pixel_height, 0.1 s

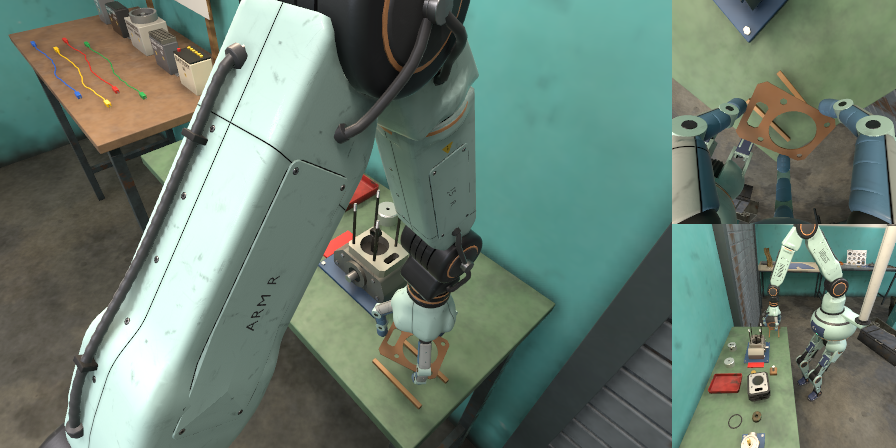R 130 637 374, 0 100 3, 87 1 -50, 90, tips 0 -55 147, 46 26 146, -45 26 147. Base. Camera 712, 0 70 72, 100 0 0

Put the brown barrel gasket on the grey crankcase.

R414328106503472499485t500502500i497499500m504499500 B500500500
